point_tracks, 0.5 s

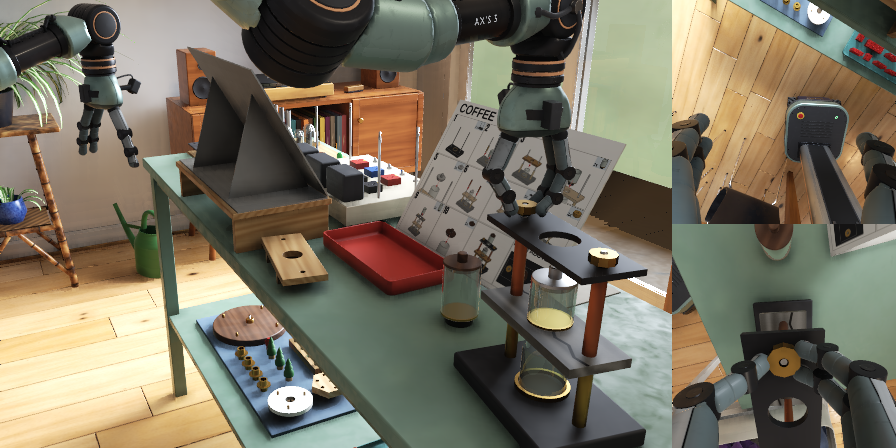R 238 -27 855, 1 94 35, 96 -11 25, 20, tips 0 -21 145, 12 17 146, -12 15 146. L -428 -134 1291, 0 93 36, 77 23 -59, 126, tips 0 75 145, 12 -74 147, -12 -74 147. Base. Camera 525, 0 -93 -36
0: (533.7, 105.6, 0.813)
1: (511.2, 203.0, 0.850)
2: (539.4, 199.8, 0.860)
3: (0.000, -0.021, 0.145)
4: (0.012, 0.017, 0.146)
5: (-0.012, 0.015, 0.146)
10: (100.7, 88.0, 1.248)
11: (131.6, 158.4, 1.248)
12: (86.9, 145.8, 1.334)
13: (0.000, 0.075, 0.145)
14: (0.012, -0.074, 0.147)
15: (-0.012, -0.074, 0.147)
base: (0.000, 0.000, 0.000)

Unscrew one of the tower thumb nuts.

0: (532.9, 104.8, 0.815)
1: (524.6, 203.4, 0.846)
2: (523.2, 197.0, 0.869)
3: (0.000, -0.001, 0.137)
4: (0.012, 0.000, 0.140)
5: (-0.012, 0.000, 0.140)
10: (100.5, 88.1, 1.249)
11: (131.3, 158.5, 1.248)
12: (86.7, 145.8, 1.335)
